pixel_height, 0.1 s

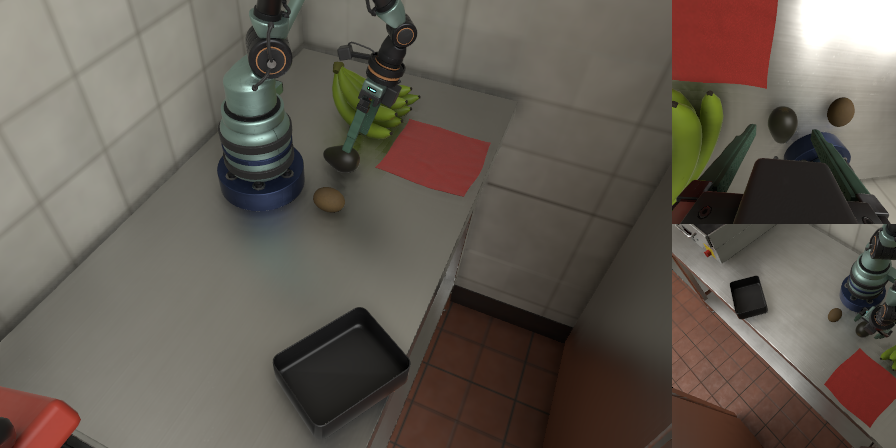R 41 671 868, -31 95 -6, -40 -19 -89, 80. Camera 759, 0 73 68, 100 0 0

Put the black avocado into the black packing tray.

R356136086500500500500
